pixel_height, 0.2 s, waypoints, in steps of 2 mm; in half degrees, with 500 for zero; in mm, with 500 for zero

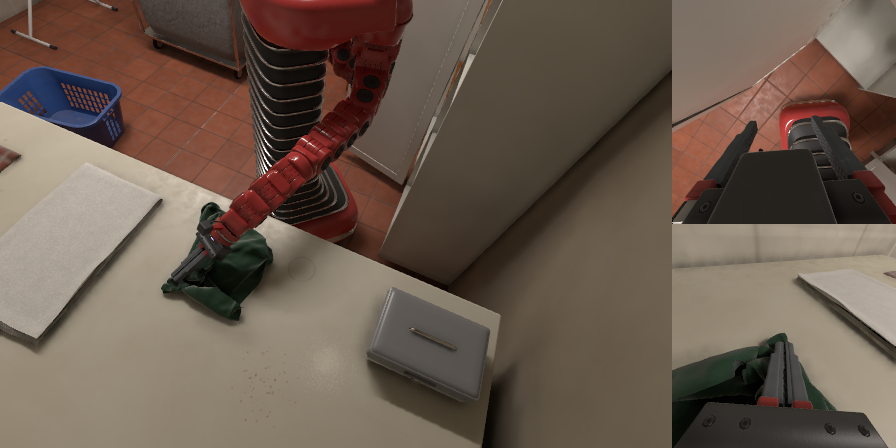R -280 822 341, -69 48 -54, -61 0 79, 2. L 335 1052 1437, 0 100 0, 38 0 -92, 80. Camera 1750, 10 84 53, 99 -12 0

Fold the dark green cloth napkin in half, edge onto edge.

R177275461500500499501 L379086348
